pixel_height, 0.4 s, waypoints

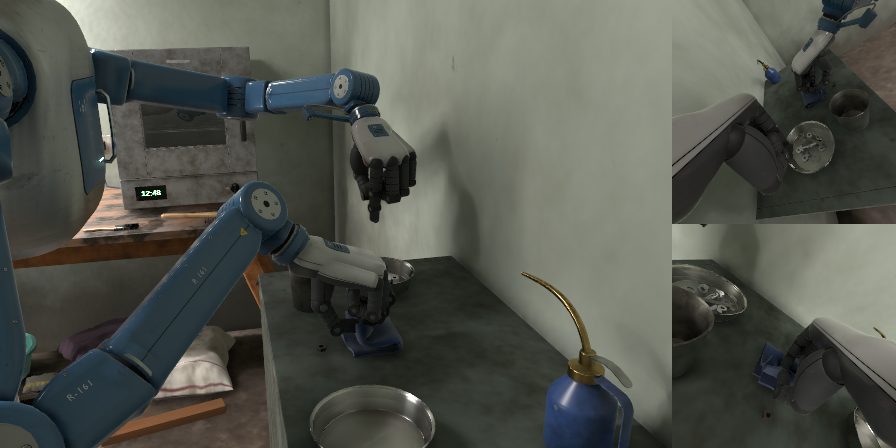R 35 447 830, 18 98 4, 97 -19 16, 0, tips 24 53 154, 27 74 157, 9 64 89, -14 61 80, -31 59 72. L 73 325 1100, 2 100 -6, -39 6 92, 0, tips 30 -62 114, 25 -67 176, 8 -62 105, -14 -57 94, -32 -55 85. Camera 471, -1 30 95, 100 2 0

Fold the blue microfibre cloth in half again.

R364322040500500502500t502519490i504482488m500500500r500500500l501500500 L375212146500500500500t500500500i500498501m500500500r500500500l501499500
